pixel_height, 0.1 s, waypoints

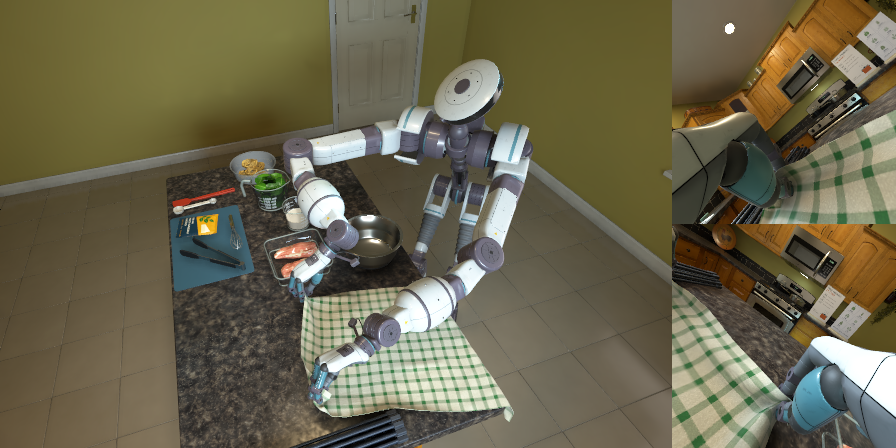R -146 1110 929, -23 97 -12, -85 -26 -45, 0, tips 20 50 153, 30 62 155, 6 60 152. L -87 1102 577, -46 72 -52, 61 68 41, 0, tips 21 -49 154, 29 -63 155, 5 -56 152. Camera 1156, -2 65 76, 100 3 0

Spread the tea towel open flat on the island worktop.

R301295045500500500515t501485500i499521500m499522502 L315393054500500500514t500515499i501482500m500474503
